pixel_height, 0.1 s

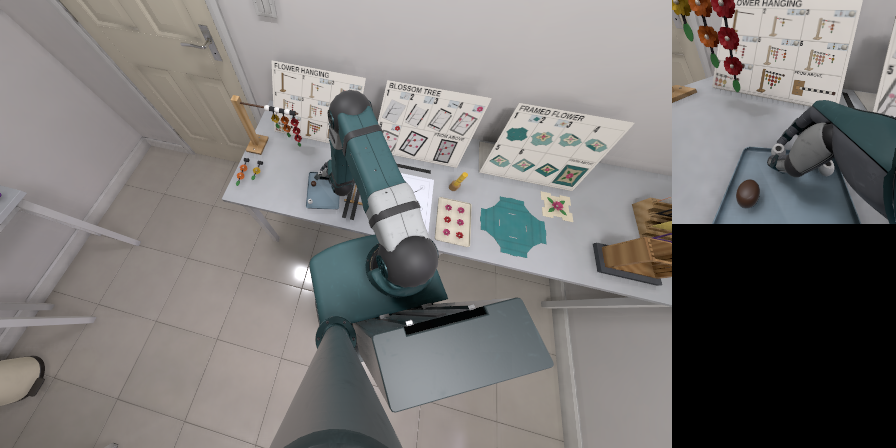R -69 888 603, -57 79 24, 31 -7 95, 9, tips 15 29 124, 16 62 125, 7 44 68. Base. Camera 915, 0 93 36, 100 0 0

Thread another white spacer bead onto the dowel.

R320167055500505507491t501505499i500497499m500500500 B500500500
